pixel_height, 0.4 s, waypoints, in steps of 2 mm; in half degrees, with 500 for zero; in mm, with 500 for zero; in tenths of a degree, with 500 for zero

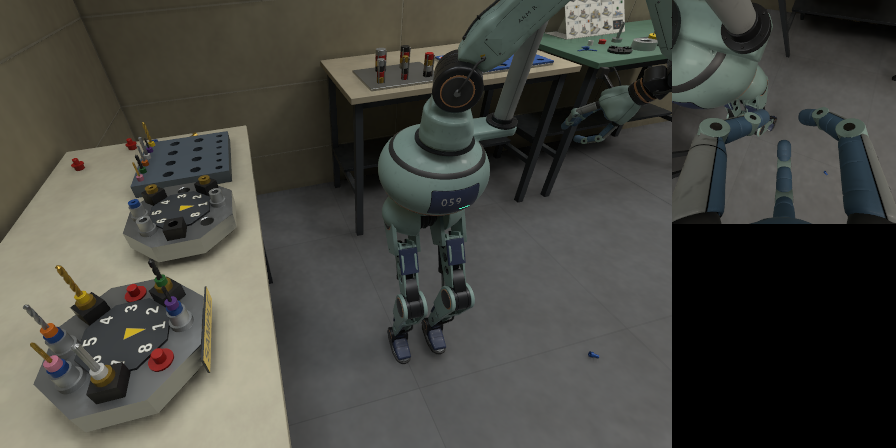R 631 448 917, -43 75 50, 90 42 14, 40, tips 0 -28 147, 24 14 147, -24 14 146. Base. Camera 1437, -3 63 77, 100 5 0

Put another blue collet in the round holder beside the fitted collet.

R573127495500500500499i500500500m500500500 B500512527
